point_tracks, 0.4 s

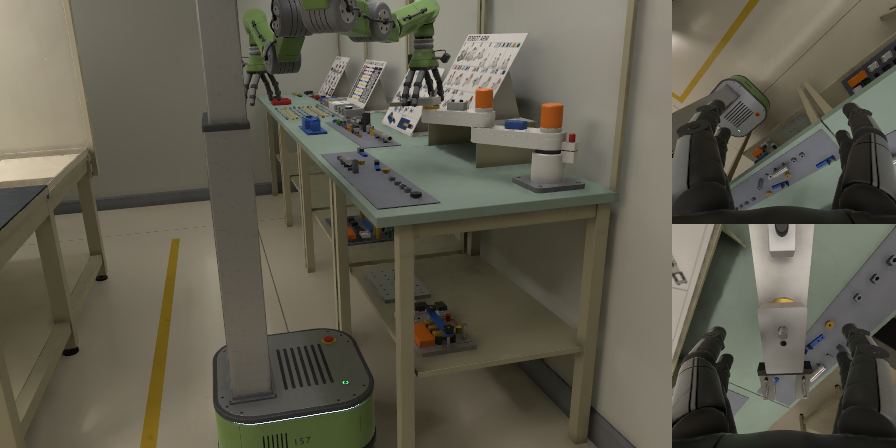R 269 -382 1818, 4 95 30, -67 25 -70, 126, tips 18 -73 147, 18 73 147, -18 74 147, -18 -73 147. L -258 -433 2063, 5 95 30, 52 -28 80, 126, tips 18 74 147, 18 -74 147, -18 -74 147, -18 74 147. Base. Camera 1196, -4 -95 -30
0: (422.7, 57.9, 1.782)
1: (435.7, 96.1, 1.869)
2: (408.6, 101.0, 1.767)
3: (0.018, -0.073, 0.147)
4: (0.018, 0.073, 0.147)
5: (-0.018, 0.074, 0.147)
6: (-0.018, -0.073, 0.147)
10: (258.0, 63.0, 2.027)
11: (273.7, 96.3, 2.121)
12: (247.5, 101.0, 2.004)
13: (0.018, 0.074, 0.147)
14: (0.018, -0.074, 0.147)
15: (-0.018, -0.074, 0.147)
16: (-0.018, 0.074, 0.147)
base: (0.000, 0.000, 0.000)

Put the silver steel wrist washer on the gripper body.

0: (422.9, 50.7, 1.776)
1: (434.4, 89.5, 1.857)
2: (410.5, 93.5, 1.767)
3: (0.018, -0.061, 0.147)
4: (0.018, 0.062, 0.147)
5: (-0.018, 0.062, 0.147)
6: (-0.018, -0.062, 0.147)
10: (257.8, 62.9, 2.026)
11: (273.6, 96.3, 2.121)
12: (247.4, 101.0, 2.004)
